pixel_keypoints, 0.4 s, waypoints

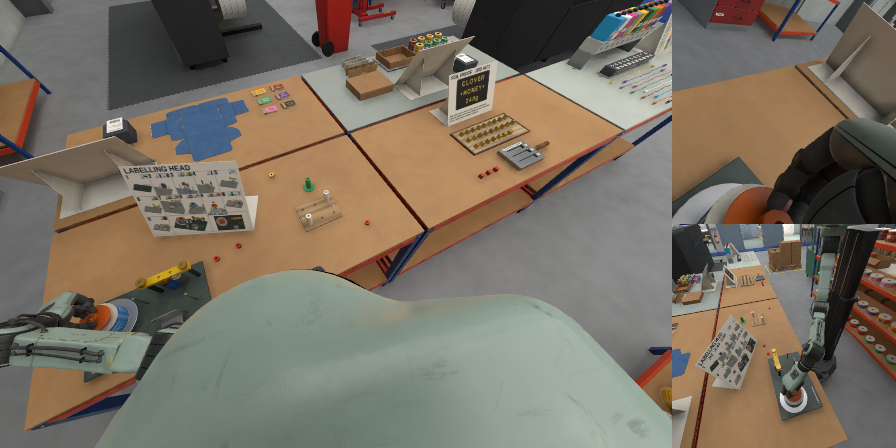R -764 293 692, 0 51 86, -69 -62 37, 25, tips 20 34 149, 31 79 150, 8 78 149, -13 52 68. Base. Head -26 59. Camera 859, 0 -51 -86

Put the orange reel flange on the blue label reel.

R212630506257645509254634501t501515496i499492498m500493498r500499501 B500500500
